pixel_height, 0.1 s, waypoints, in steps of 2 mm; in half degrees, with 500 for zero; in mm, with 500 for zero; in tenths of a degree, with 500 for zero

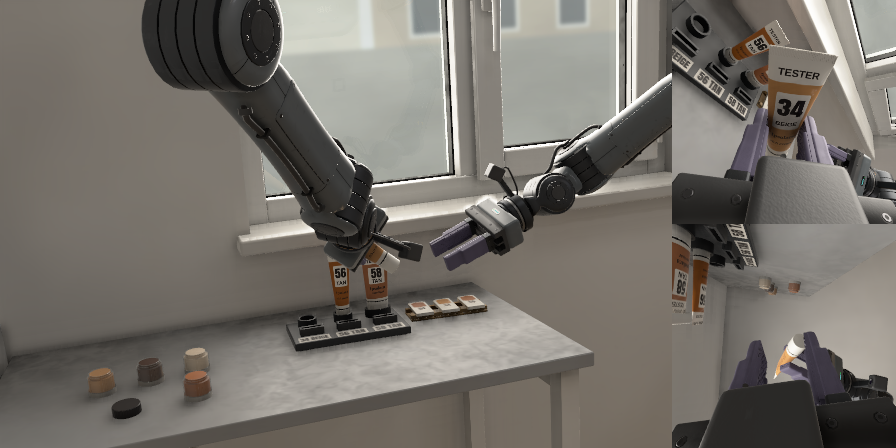R 159 294 1114, -90 37 -21, 33 29 -90, 39. L 24 256 1056, 13 41 90, 60 -75 26, 31. Base. Camera 1211, -2 20 98, 100 8 0

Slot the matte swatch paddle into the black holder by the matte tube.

R435262445545477466500 L344260463488513530469 B500499500
